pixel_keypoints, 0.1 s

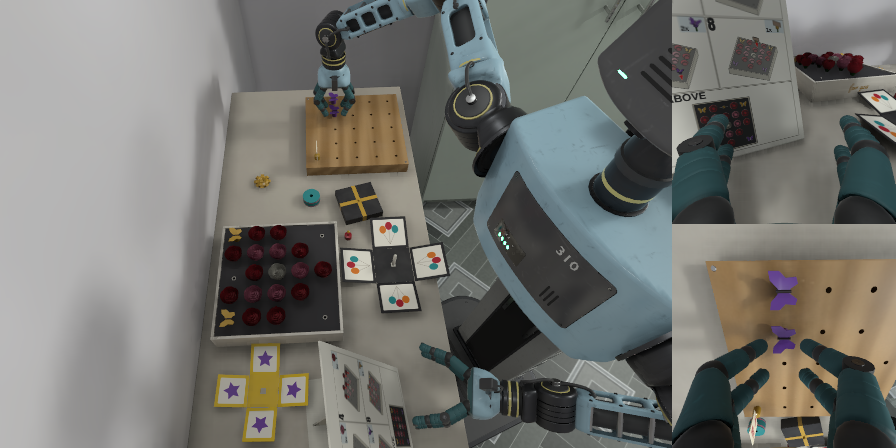R -4 -322 1145, 1 59 81, 100 -4 2, 33, tips 19 -24 131, 19 25 131, -19 25 131, -19 -25 131. L 167 306 782, -94 -2 33, 20 -83 52, 112, tips 19 66 131, 19 -66 131, -19 -66 131, -19 66 131. Base. Camera 1642, -1 -53 -85

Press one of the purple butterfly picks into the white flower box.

R497268502487327502509326502t500501500i500500500m500500500r500500500 L654754500589688500583795500t500500500i500500500m500500500 B500500500
